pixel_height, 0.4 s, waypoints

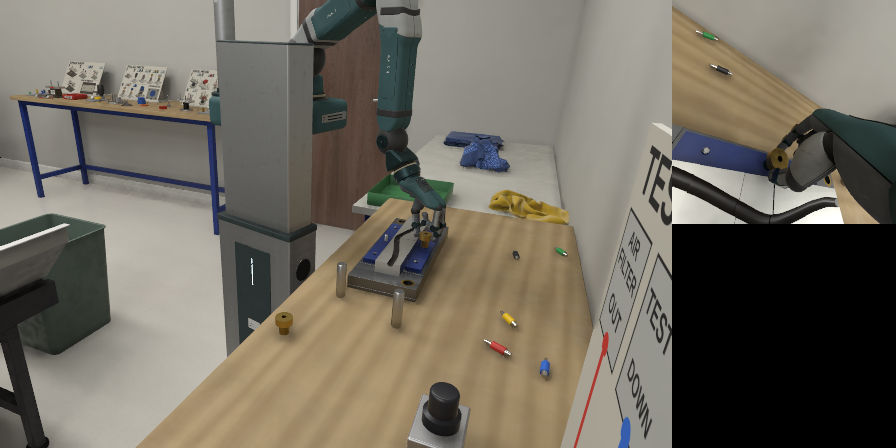R 229 414 1017, 0 100 0, 69 0 -73, 15, tips 11 26 124, 18 67 125, 7 45 70. Base. Camera 490, 1 36 93, 100 -4 0

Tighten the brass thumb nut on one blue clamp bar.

R425233077500500500505t506496500i495504500m500500499 B500500500
